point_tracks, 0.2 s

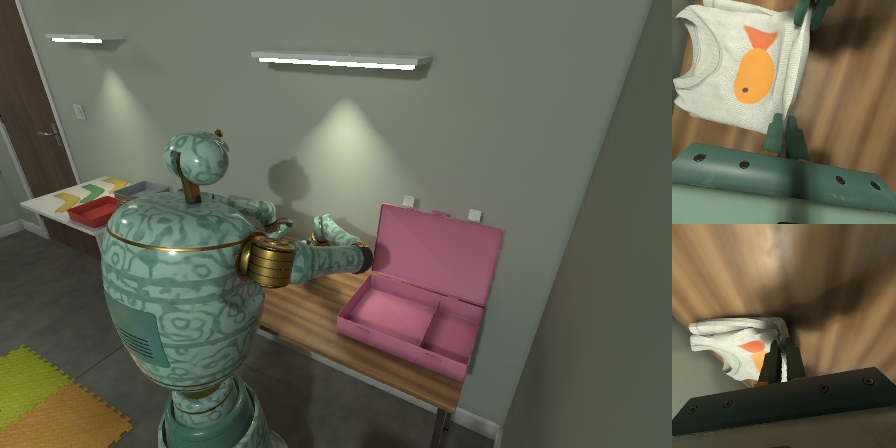R -92 150 1483, -24 69 69, -44 56 -71, 8. L -212 125 1537, 35 85 39, -44 52 -73, 7. Base. Camera 877, 1 -88 -47
0: (318.5, 240.7, 1.401)
1: (314.0, 258.0, 1.493)
2: (310.6, 262.3, 1.473)
10: (272.3, 228.7, 1.490)
11: (282.6, 254.8, 1.527)
12: (286.1, 251.0, 1.547)
base: (0.000, 0.000, 0.000)

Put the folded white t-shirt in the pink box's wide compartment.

0: (319.7, 232.9, 1.394)
1: (315.1, 250.8, 1.486)
2: (311.9, 254.9, 1.467)
10: (273.3, 221.2, 1.485)
11: (283.8, 247.3, 1.523)
12: (286.9, 244.0, 1.541)
